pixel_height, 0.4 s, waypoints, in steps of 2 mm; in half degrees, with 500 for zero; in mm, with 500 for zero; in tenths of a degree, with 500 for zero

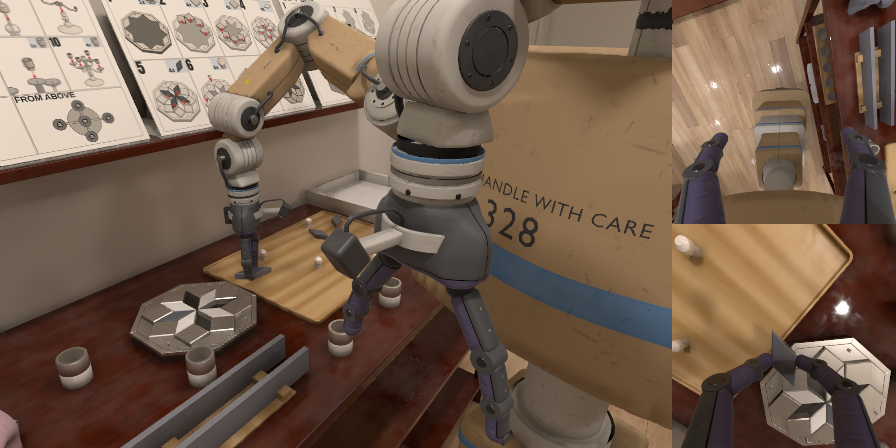R -163 442 783, 4 100 0, 2 0 -100, 24, tips 0 -21 146, 0 20 147. L 66 244 279, 0 100 0, -64 0 77, 126, tips 0 75 146, 0 -74 147. Base. Camera 1276, 0 40 92, 100 -1 0

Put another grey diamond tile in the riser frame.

R219283415500485500485t500508497i500489496 L414365516500500500500 B500500500
